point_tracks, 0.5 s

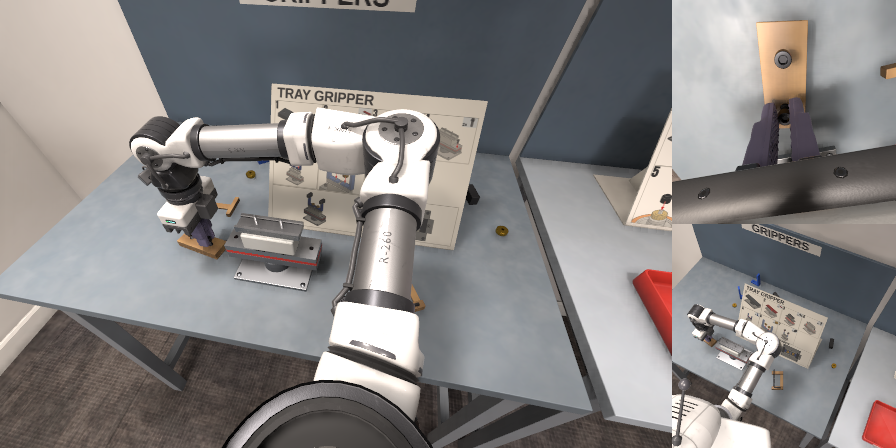R -272 27 634, -1 68 74, 19 -72 66, 12. Base. Camera 527, 0 -68 -74
0: (184.1, 193.1, 0.546)
1: (201.1, 242.0, 0.624)
2: (208.4, 230.5, 0.645)
base: (0.000, 0.000, 0.000)

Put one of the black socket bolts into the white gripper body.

0: (175.3, 176.5, 0.517)
1: (195.7, 227.7, 0.599)
2: (200.6, 220.4, 0.612)
